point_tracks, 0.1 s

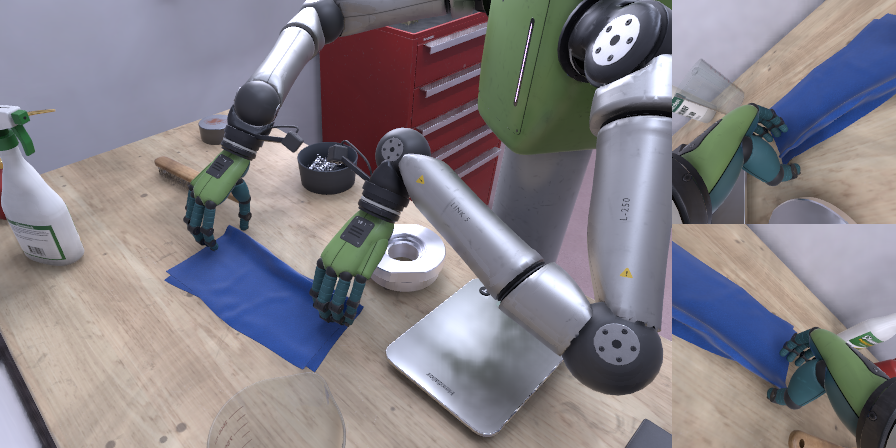R -186 15 868, 0 81 59, -67 44 -60, 54, tips 15 11 125, 21 81 126, 4 79 126, -13 78 122, -28 83 110. L 9 106 740, 0 81 59, 66 -45 60, 54, tips 15 -12 124, 21 -81 125, 4 -81 125, -13 -78 122, -28 -84 110. Camera 555, -1 -80 -60
0: (216.5, 170.7, 0.798)
1: (243.0, 222.2, 0.890)
2: (208.7, 241.6, 0.846)
3: (0.015, 0.011, 0.125)
4: (0.021, 0.081, 0.126)
5: (0.004, 0.079, 0.126)
6: (-0.013, 0.078, 0.122)
7: (-0.028, 0.083, 0.110)
10: (342.0, 230.2, 0.669)
11: (357.7, 282.7, 0.762)
12: (324.4, 309.7, 0.718)
13: (0.015, -0.012, 0.124)
14: (0.021, -0.081, 0.125)
15: (0.004, -0.081, 0.125)
16: (-0.013, -0.078, 0.122)
17: (-0.028, -0.084, 0.110)

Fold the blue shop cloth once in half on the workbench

0: (216.6, 170.4, 0.798)
1: (243.7, 221.6, 0.891)
2: (208.2, 241.7, 0.846)
4: (0.021, 0.082, 0.125)
5: (0.004, 0.082, 0.125)
6: (-0.013, 0.082, 0.122)
7: (-0.027, 0.085, 0.109)
10: (342.0, 230.3, 0.669)
11: (358.3, 282.4, 0.764)
12: (323.9, 310.3, 0.718)
13: (0.015, -0.011, 0.125)
14: (0.021, -0.083, 0.125)
15: (0.004, -0.083, 0.126)
16: (-0.013, -0.083, 0.121)
17: (-0.027, -0.085, 0.110)
